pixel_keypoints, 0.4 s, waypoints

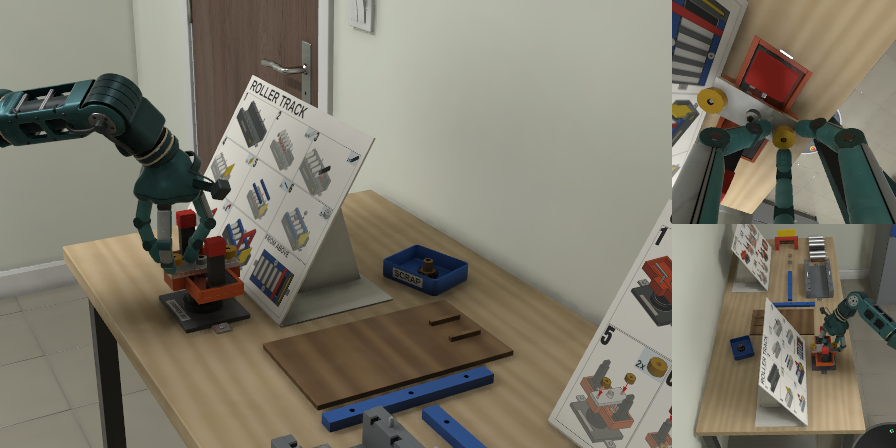R -234 47 1320, -2 93 38, -87 17 -46, 32, tips 0 -25 153, 21 12 152, -21 12 152. Base. Camera 646, 1 -92 -38

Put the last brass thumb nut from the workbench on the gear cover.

R333429499349536508326557491t500500500i502501500m499500500
